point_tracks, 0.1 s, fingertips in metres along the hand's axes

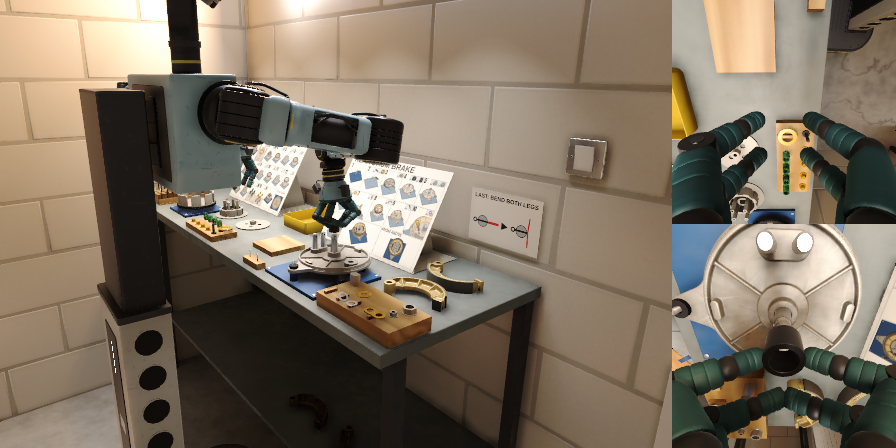R 9 17 1337, 11 98 16, 77 -19 61, 23, tips 19 -20 109, 19 20 109, -19 6 108, -19 -6 108. L -301 -126 1555, -1 96 29, -81 16 -57, 32, tips 19 24 131, 19 -24 131, -19 -24 131, -19 23 131. Base. Camera 527, 0 -96 -29
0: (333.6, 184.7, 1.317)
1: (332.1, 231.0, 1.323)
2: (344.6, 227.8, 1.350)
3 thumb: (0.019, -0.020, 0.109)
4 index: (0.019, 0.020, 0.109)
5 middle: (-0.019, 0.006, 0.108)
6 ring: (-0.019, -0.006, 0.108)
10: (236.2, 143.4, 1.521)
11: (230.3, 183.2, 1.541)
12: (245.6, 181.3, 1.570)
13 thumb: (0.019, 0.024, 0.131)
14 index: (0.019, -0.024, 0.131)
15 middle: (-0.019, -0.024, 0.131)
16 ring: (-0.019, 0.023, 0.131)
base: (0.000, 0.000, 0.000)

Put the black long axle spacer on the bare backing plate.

0: (334.0, 189.5, 1.320)
1: (334.4, 235.1, 1.332)
2: (342.6, 233.0, 1.349)
3 thumb: (0.019, -0.015, 0.106)
4 index: (0.019, 0.013, 0.105)
5 middle: (-0.019, 0.001, 0.104)
6 ring: (-0.019, 0.000, 0.104)
10: (236.2, 143.4, 1.521)
11: (230.3, 183.2, 1.541)
12: (245.6, 181.2, 1.570)
13 thumb: (0.018, 0.024, 0.131)
16 ring: (-0.019, 0.024, 0.131)
